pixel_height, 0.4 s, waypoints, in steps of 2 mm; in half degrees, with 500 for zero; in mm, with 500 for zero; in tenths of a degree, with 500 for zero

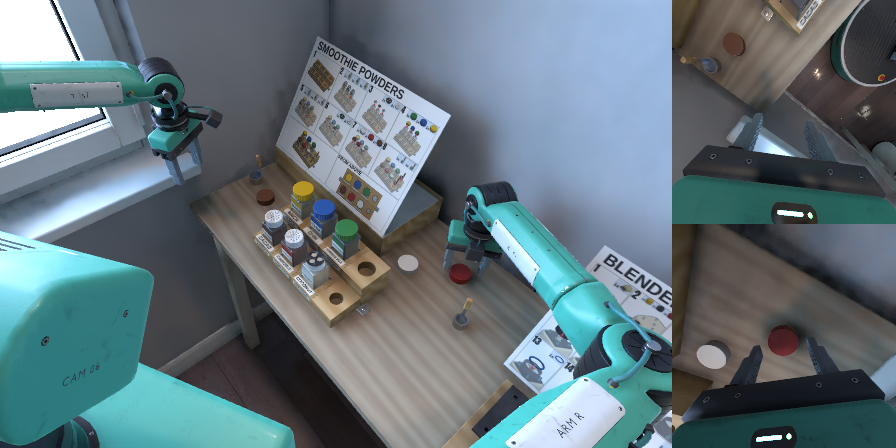R 305 783 567, 0 100 0, 97 0 -24, 66. L -311 633 711, 0 100 0, -35 0 -94, 62. Base. Camera 1624, 2 75 66, 100 -2 0

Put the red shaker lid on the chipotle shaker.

R461269413500500500497 L187168496 B500500500
